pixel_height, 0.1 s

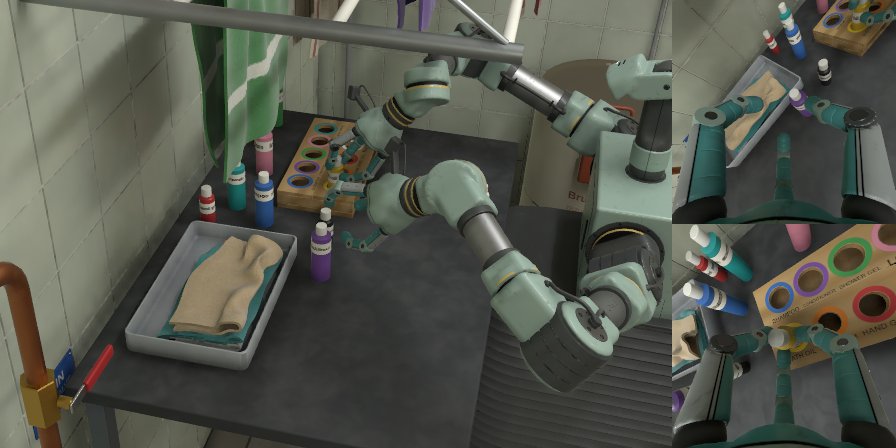R 33 941 1528, -63 77 7, 74 58 34, 24, tips 0 -20 146, 19 11 146, -16 9 146. L 42 856 1248, -63 57 53, 64 0 77, 54, tips 0 35 147, 30 -17 146, -30 -18 147. Base. Camera 1027, 2 57 82, 100 -3 0

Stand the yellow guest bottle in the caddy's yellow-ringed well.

R338169080499500498485t500505498i493492496m502500499 L346213170500500500501t500499500i500500500m500500500 B500500500
